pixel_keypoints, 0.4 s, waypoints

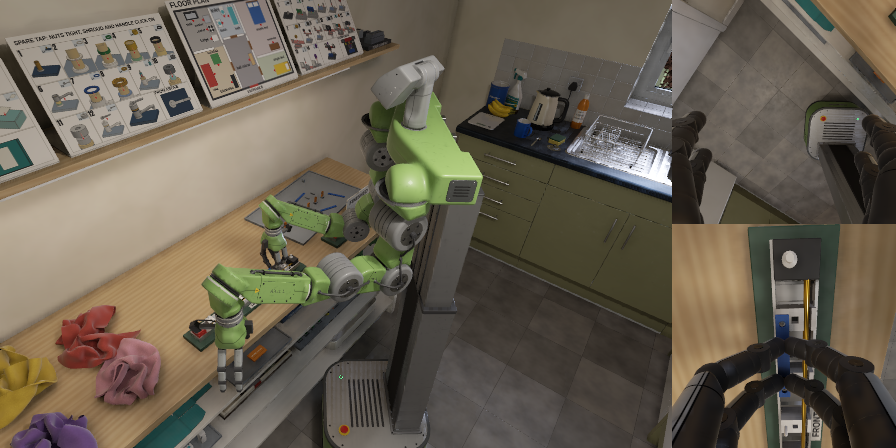R -231 147 1666, -5 80 60, 79 40 -46, 0, tips 18 -5 145, 18 7 146, -18 7 146, -18 -8 146. L -244 328 1077, -5 80 60, -4 -60 80, 126, tips 18 74 147, 18 -74 147, -18 -74 147, -18 74 147. Base. Camera 2068, 5 -80 -60

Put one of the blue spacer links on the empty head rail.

R437521501436556501440560501t500511494i500483491m500482491r500518491 L395651500403664500395740500 B500500500
